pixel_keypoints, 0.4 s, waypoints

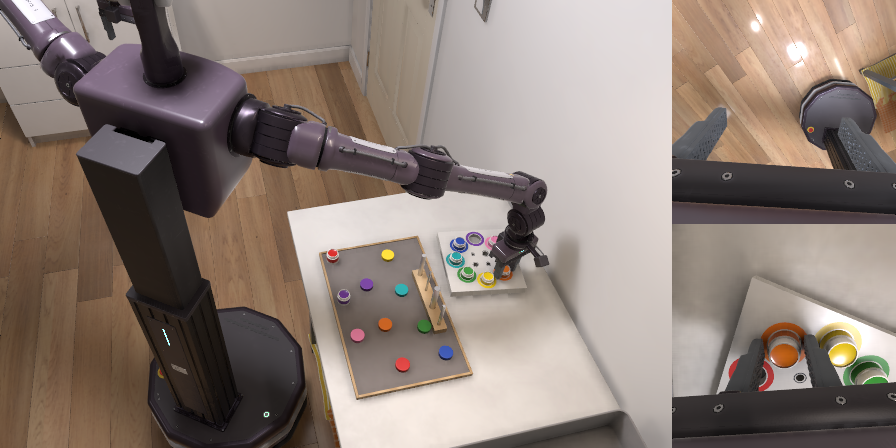R 437 119 1549, -2 64 77, -85 39 -34, 39. L -570 -509 1654, -2 64 77, 92 30 -23, 110. Base. Camera 1302, 2 -64 -77

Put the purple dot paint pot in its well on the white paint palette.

R679497457677536461657552459 L283164500314233500275216500 B500500500
